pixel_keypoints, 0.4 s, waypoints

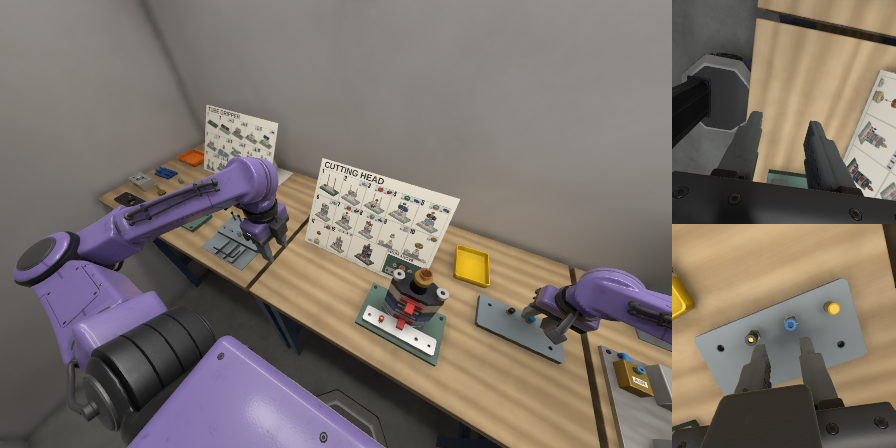R 508 237 567, 13 55 83, 77 48 -43, 31. L -152 62 557, 0 68 73, 49 -64 59, 42. Base. Camera 652, 0 -68 -73

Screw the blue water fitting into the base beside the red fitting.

R735620527690628522712647522 L427485501446523501430549500 B500500500
